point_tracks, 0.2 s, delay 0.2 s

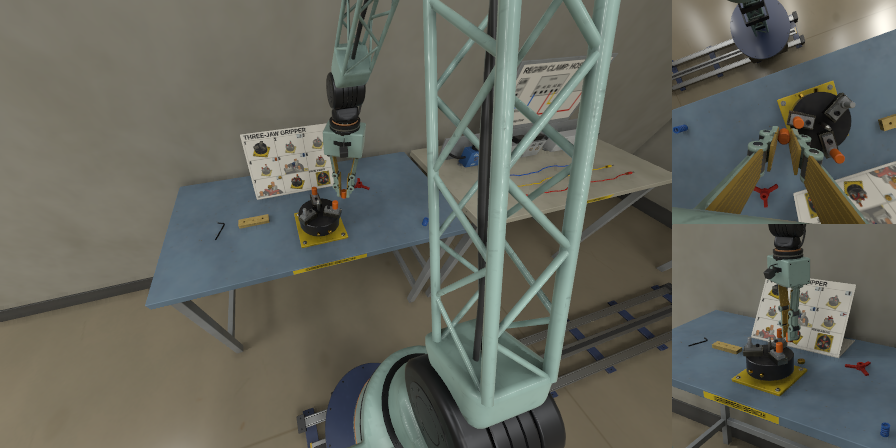R 29 -128 839, 1 66 75, -98 -14 14, 22. Camera 745, 0 -67 -74
0: (343.3, 161.2, 0.749)
1: (348.4, 189.6, 0.836)
2: (337.3, 188.2, 0.842)

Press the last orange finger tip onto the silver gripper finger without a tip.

0: (313.0, 163.9, 0.720)
1: (318.3, 192.7, 0.809)
2: (312.5, 192.5, 0.810)
